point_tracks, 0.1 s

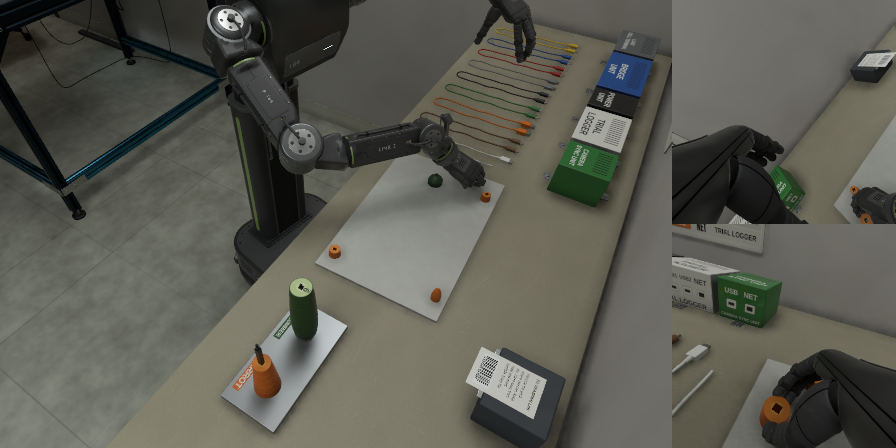R 342 -118 1181, 29 31 91, 80 44 -41, 24, tips 12 20 104, 20 56 105, 5 57 105, -8 34 51, -17 33 46. L 330 -354 930, 0 67 75, -71 -52 47, 81, tips 13 10 103, 18 -89 104, 3 -90 105, -11 -90 102, -24 -88 86. Base. Camera 828, 0 -67 -75
0: (467.3, 156.2, 1.073)
1: (460.9, 173.4, 1.190)
2: (476.5, 180.2, 1.173)
3: (0.012, 0.020, 0.104)
4: (0.020, 0.056, 0.105)
5: (0.005, 0.057, 0.105)
6: (-0.008, 0.034, 0.051)
7: (-0.017, 0.033, 0.046)
10: (516.0, -15.3, 0.840)
11: (477.1, 38.8, 0.953)
12: (521.0, 56.1, 0.906)
13: (0.013, 0.010, 0.103)
14: (0.018, -0.089, 0.104)
15: (0.003, -0.090, 0.105)
16: (-0.011, -0.090, 0.102)
17: (-0.024, -0.088, 0.086)
base: (0.000, 0.000, 0.000)

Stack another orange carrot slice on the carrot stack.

0: (468.2, 152.9, 1.066)
1: (464.3, 171.7, 1.181)
2: (474.7, 176.2, 1.169)
3: (0.013, 0.033, 0.101)
4: (0.019, 0.050, 0.104)
5: (0.005, 0.051, 0.103)
6: (-0.008, 0.034, 0.050)
7: (-0.017, 0.033, 0.045)
10: (515.8, -15.3, 0.840)
11: (477.1, 38.8, 0.953)
12: (521.0, 56.1, 0.906)
